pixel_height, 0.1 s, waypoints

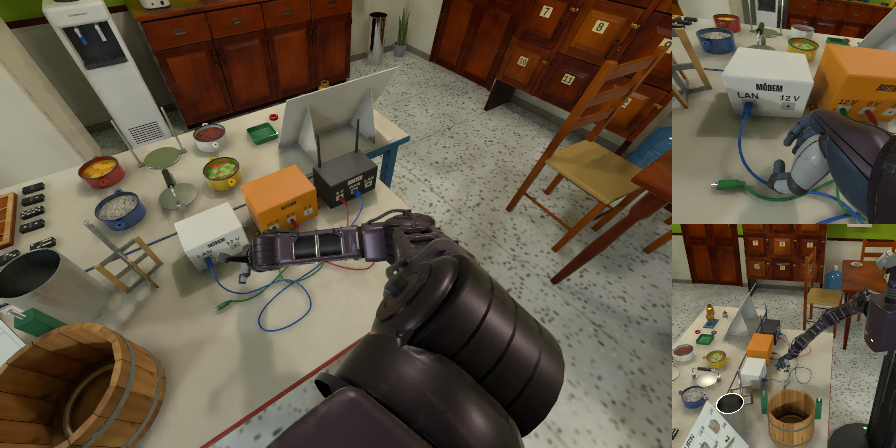R -234 629 353, -44 86 -26, -18 20 96, 12, tips 14 22 91, 14 57 92, 5 37 62, -8 34 56, -18 32 50. Base. Head -52 51. Camera 688, 0 78 63, 100 0 0

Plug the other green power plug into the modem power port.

R234284050513475504501t499500500i500500500m500500500r500500500l500499499 B500500500 E504499
